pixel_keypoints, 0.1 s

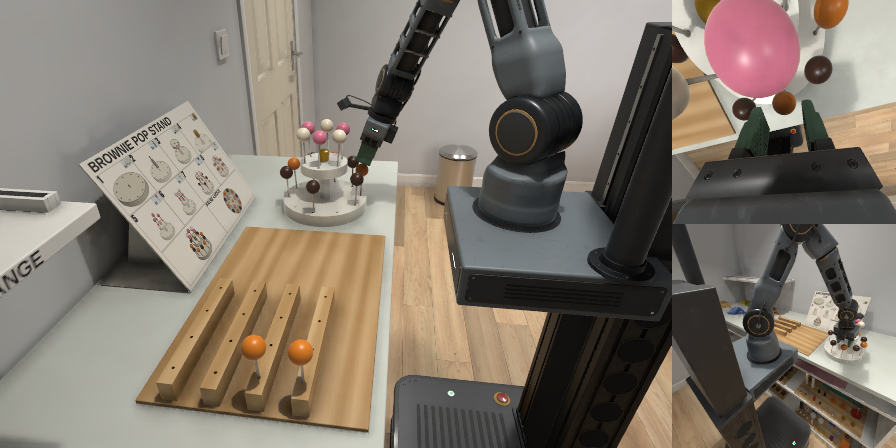R 77 -174 1079, -30 78 55, 26 -49 83, 43. Base. Camera 539, -1 -86 -50

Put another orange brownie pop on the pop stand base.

R547298473527373474532360475 B500500500
